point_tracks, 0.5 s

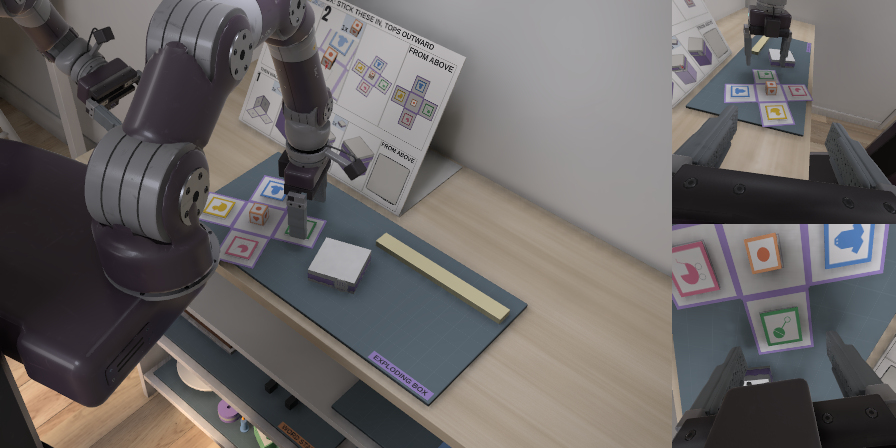R -48 -20 1416, -2 73 68, 31 -65 70, 88. L -332 -184 1454, 75 64 -16, -60 54 -59, 94. Base. Camera 1816, 1 -72 -69
0: (306.8, 156.3, 1.334)
1: (296.2, 232.1, 1.378)
2: (317.4, 191.9, 1.453)
10: (97.0, 76.1, 1.474)
11: (120.8, 133.8, 1.421)
12: (168.4, 103.2, 1.488)
base: (0.000, 0.000, 0.000)

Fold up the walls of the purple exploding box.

0: (305.8, 164.7, 1.344)
1: (295.3, 239.6, 1.389)
2: (316.7, 199.1, 1.464)
10: (97.2, 76.1, 1.474)
11: (121.0, 133.9, 1.421)
12: (168.6, 103.3, 1.488)
